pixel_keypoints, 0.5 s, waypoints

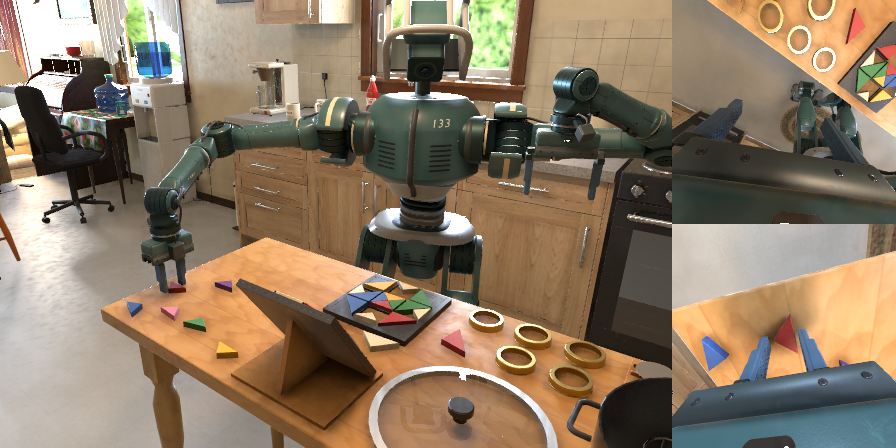R -392 143 1212, 1 93 36, 62 -28 73, 40. L 450 -67 1017, 1 93 36, -95 -11 29, 110. Base. Camera 590, -1 -93 -36

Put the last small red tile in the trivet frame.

R331518500328593503345581497 L729361500 B500500500
